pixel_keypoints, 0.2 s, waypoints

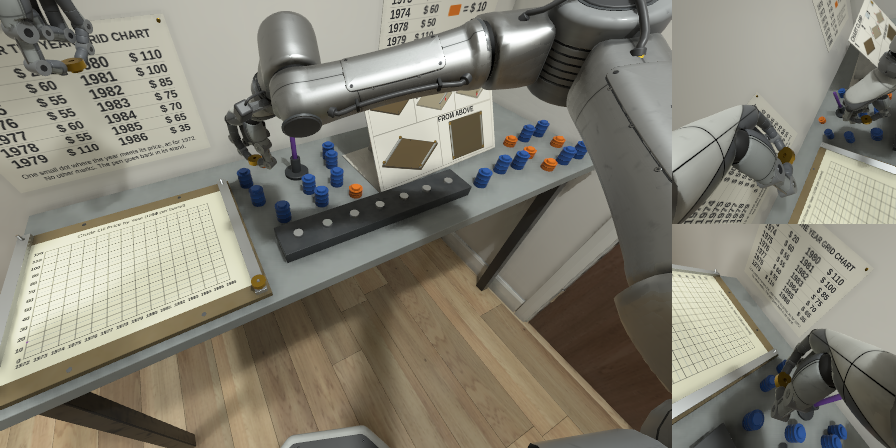R -155 -121 567, 0 68 74, -78 -46 42, 10, tips 17 32 121, 19 68 123, 7 48 68, -11 47 60. L -359 -214 398, 0 68 74, -15 73 -67, 11, tips 17 -32 122, 18 -70 124, 7 -48 69, -11 -47 60. Base. Camera 1275, 0 -68 -74

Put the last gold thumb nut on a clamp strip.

R406315499424408503417403495t501510497i501490496m500500500r500499500 L164112499233268508244261491t501494499i501506498m500500499r500500500 B482528537
